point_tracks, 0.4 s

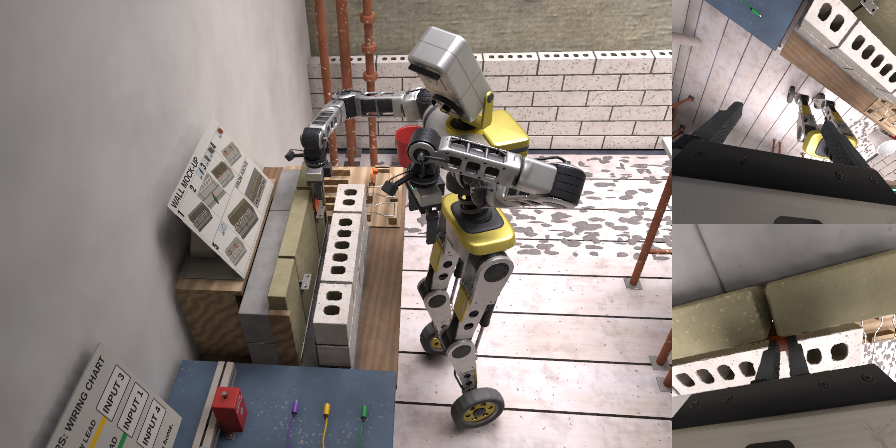R -51 -95 1868, 8 74 66, 11 -67 74, 13. L 197 -5 1356, 8 74 66, -23 -63 74, 110. Base. Camera 1470, -8 -74 -66
0: (315.0, 161.9, 1.789)
1: (318.1, 196.1, 1.856)
2: (319.5, 189.6, 1.880)
10: (422.1, 179.2, 1.276)
11: (411.9, 203.5, 1.404)
12: (430.8, 239.4, 1.308)
base: (0.000, 0.000, 0.000)

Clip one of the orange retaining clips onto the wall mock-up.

0: (314.2, 163.0, 1.785)
1: (317.7, 196.0, 1.857)
2: (318.5, 192.0, 1.872)
10: (422.1, 179.3, 1.276)
11: (411.9, 203.5, 1.404)
12: (430.8, 239.4, 1.308)
base: (0.000, 0.000, 0.001)
